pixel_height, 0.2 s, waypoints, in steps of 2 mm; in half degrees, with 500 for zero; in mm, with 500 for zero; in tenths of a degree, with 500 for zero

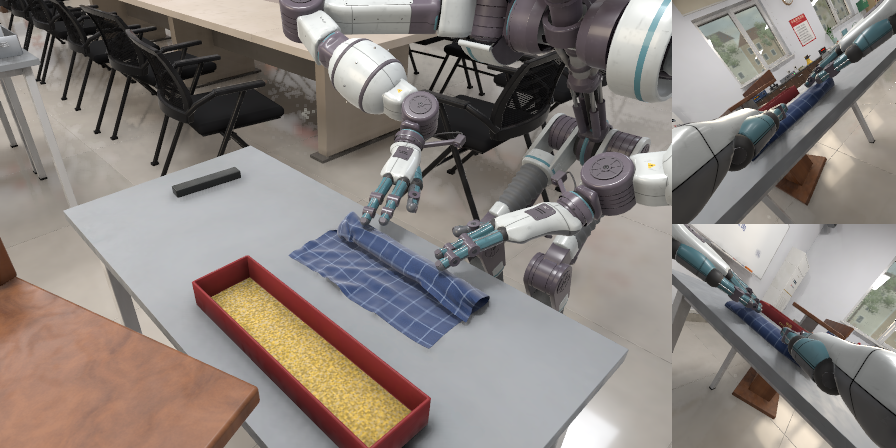R 110 592 909, -17 93 -33, -42 -37 -83, 35, tips 72 128 92, 38 177 120, 6 190 125. L 267 592 728, -35 93 -12, 88 37 30, 34, tips 72 -128 92, 38 -174 124, 6 -189 126. Base. Camera 1363, -1 55 84, 100 2 0

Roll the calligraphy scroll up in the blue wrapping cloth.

R391226381500500500499t499500500i500499500m500499501 L488280381500500500501t500500500i501497495m500500500 B500500500
